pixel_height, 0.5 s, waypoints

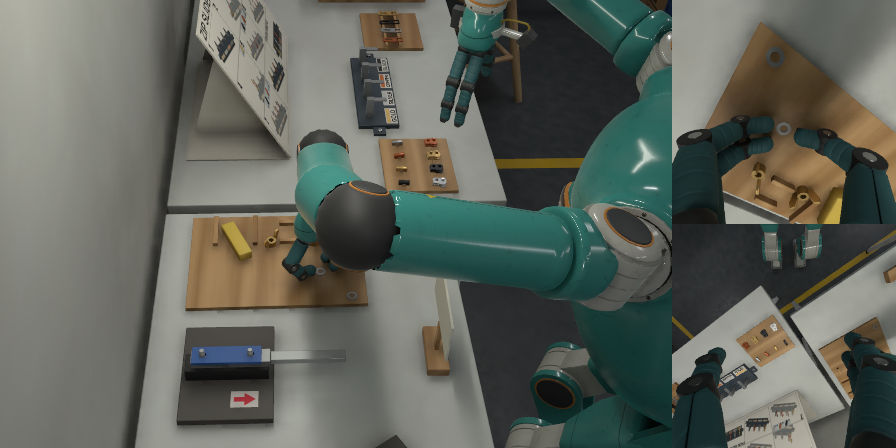R 232 730 1063, 0 100 0, -47 0 -88, 126, tips 0 -75 146, 12 74 147, -12 74 147. L 5 958 888, 0 100 0, -81 0 -59, 19, tips 0 18 129, 12 -18 131, -12 -18 131. Camera 971, 2 69 72, 100 -3 0

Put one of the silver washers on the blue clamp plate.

R469090242 L319271007500500500501t500500501i500500500m500500500
